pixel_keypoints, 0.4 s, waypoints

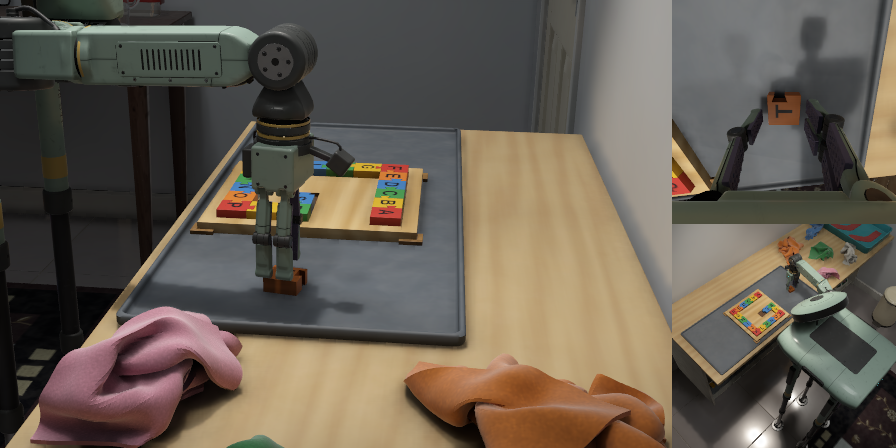R -65 38 1271, -2 94 34, -28 32 -91, 54. Base. Camera 517, 1 -94 -34

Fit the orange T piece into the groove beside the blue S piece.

R447422503453549496440572511 B500500500
